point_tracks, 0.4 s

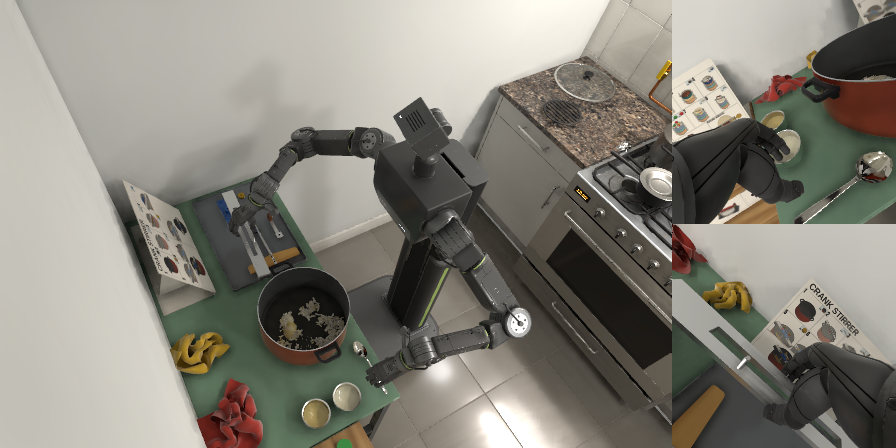R -317 25 1724, -6 58 81, -87 36 -33, 36, tips 14 15 104, 17 63 106, 3 63 105, -10 62 102, -23 57 92. L 126 451 1535, -17 39 90, 88 -36 32, 35, tips 13 -15 105, 18 -63 105, 3 -63 105, -10 -64 102, -24 -66 92. Base. Camera 1620, 6 -59 -81
0: (240.5, 209.3, 1.626)
1: (251.1, 227.2, 1.733)
2: (236.1, 233.1, 1.715)
3: (0.014, 0.015, 0.104)
4: (0.017, 0.063, 0.106)
5: (0.003, 0.063, 0.105)
6: (-0.010, 0.062, 0.102)
7: (-0.023, 0.057, 0.092)
10: (386.1, 363.8, 1.427)
11: (383.5, 365.1, 1.544)
12: (368.2, 373.2, 1.526)
13: (0.013, -0.015, 0.105)
14: (0.018, -0.063, 0.105)
15: (0.003, -0.063, 0.105)
16: (-0.010, -0.064, 0.102)
17: (-0.024, -0.066, 0.092)
base: (0.000, 0.000, 0.000)

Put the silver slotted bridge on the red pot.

0: (260.1, 231.1, 1.573)
1: (268.0, 249.2, 1.677)
2: (256.8, 253.8, 1.664)
3: (0.014, 0.051, 0.091)
4: (0.017, 0.041, 0.100)
5: (0.003, 0.050, 0.102)
6: (-0.011, 0.058, 0.101)
7: (-0.023, 0.055, 0.092)
10: (386.2, 364.0, 1.426)
11: (383.6, 365.3, 1.544)
12: (368.2, 373.3, 1.526)
13: (0.013, -0.015, 0.104)
14: (0.018, -0.062, 0.105)
16: (-0.010, -0.063, 0.102)
